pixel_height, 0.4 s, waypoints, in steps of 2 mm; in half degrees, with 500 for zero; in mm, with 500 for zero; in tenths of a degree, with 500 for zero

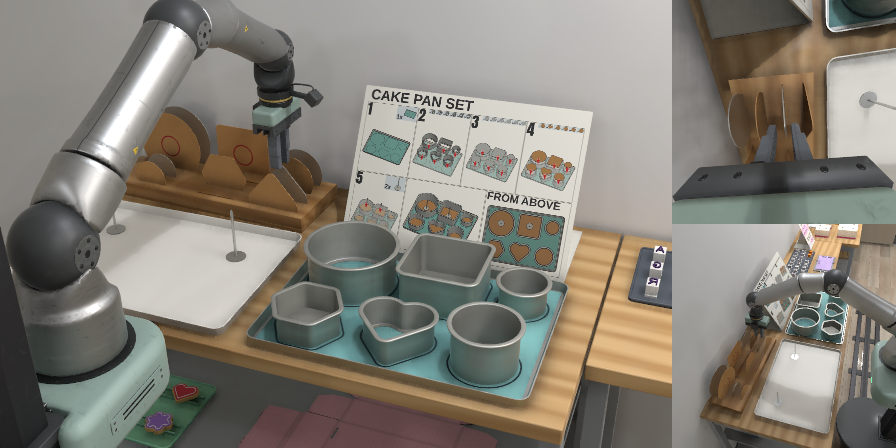R -136 778 1646, 0 100 0, -44 0 -90, 20. Base. Camera 1736, -2 49 87, 100 3 0

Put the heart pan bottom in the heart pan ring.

R280166472500500500500 B500500500
